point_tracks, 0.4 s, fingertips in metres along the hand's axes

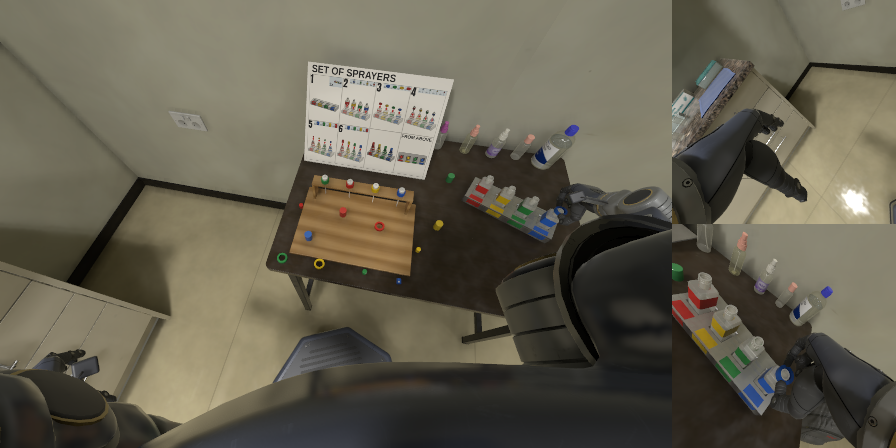R 620 -33 757, 1 46 89, 27 -86 44, 13, tips 18 27 107, 18 65 108, 6 45 63, -10 43 56, -22 41 51. L -453 285 504, 0 47 88, 79 54 -29, 96, tips 15 12 123, 21 -106 124, 4 -106 125, -13 -107 122, -28 -104 102. Base. Camera 743, 0 -47 -88
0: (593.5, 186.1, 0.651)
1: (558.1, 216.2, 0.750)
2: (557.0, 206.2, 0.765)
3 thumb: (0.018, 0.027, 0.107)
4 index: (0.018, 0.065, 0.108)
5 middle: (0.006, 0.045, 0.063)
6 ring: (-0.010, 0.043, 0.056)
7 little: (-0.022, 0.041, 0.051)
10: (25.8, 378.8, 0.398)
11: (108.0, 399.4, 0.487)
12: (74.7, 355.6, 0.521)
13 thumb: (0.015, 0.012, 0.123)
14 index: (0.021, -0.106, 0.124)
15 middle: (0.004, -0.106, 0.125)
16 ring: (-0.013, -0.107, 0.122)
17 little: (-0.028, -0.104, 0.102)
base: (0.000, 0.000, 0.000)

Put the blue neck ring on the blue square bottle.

0: (590.7, 188.0, 0.659)
1: (555.8, 215.6, 0.761)
2: (555.1, 209.6, 0.770)
3 thumb: (0.017, 0.031, 0.104)
4 index: (0.019, 0.057, 0.105)
7 little: (-0.021, 0.041, 0.052)
10: (25.8, 378.7, 0.398)
11: (108.1, 399.3, 0.487)
12: (74.7, 355.5, 0.521)
